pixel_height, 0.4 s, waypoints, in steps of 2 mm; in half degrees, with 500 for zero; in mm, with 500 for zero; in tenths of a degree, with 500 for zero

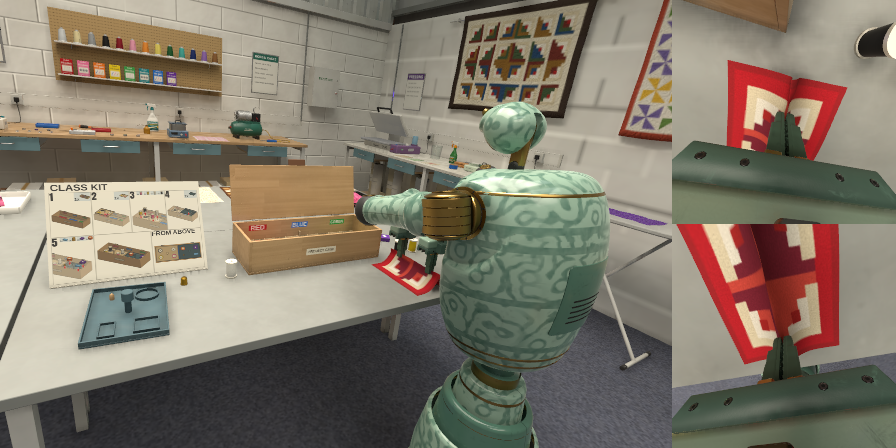R 380 513 1167, 0 100 0, 85 0 52, 2. L 302 514 1294, 0 100 1, 85 0 52, 2. Base. Camera 1368, 3 31 95, 99 -10 0

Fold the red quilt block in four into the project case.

R431258449500500500498 L402242448500500500498 B500500500
